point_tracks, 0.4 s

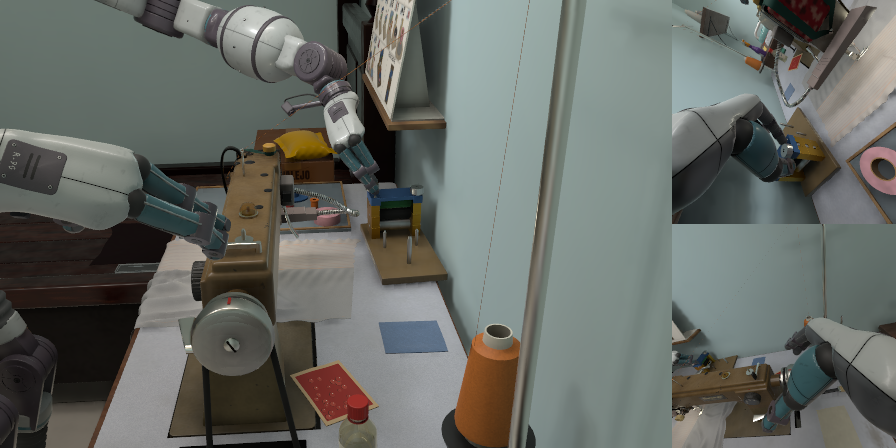R -181 1 590, 15 35 92, 98 7 -19, 119, tips 21 -14 152, 30 130 154, 6 130 155. L 67 -81 1211, 51 81 30, -3 -33 94, 15, tips 22 -32 153, 23 -82 155, 9 -52 89. Base. Camera 547, -2 -91 -41
0: (70.8, 167.3, 0.479)
1: (72.8, 218.6, 0.603)
2: (210.9, 229.0, 0.577)
3: (0.021, -0.014, 0.152)
4: (0.030, 0.130, 0.154)
5: (0.006, 0.130, 0.155)
10: (338.4, 126.5, 1.175)
11: (369.4, 177.9, 1.227)
12: (370.9, 182.8, 1.195)
13: (0.022, -0.032, 0.153)
14: (0.023, -0.082, 0.155)
15: (0.009, -0.052, 0.089)
base: (0.000, 0.000, 0.000)

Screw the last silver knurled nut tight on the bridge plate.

0: (70.7, 167.4, 0.479)
1: (72.7, 218.7, 0.603)
2: (210.8, 229.1, 0.576)
3: (0.021, -0.013, 0.152)
10: (338.7, 130.0, 1.155)
11: (366.3, 178.5, 1.225)
12: (374.1, 182.9, 1.193)
13: (0.021, -0.032, 0.153)
15: (0.008, -0.055, 0.093)
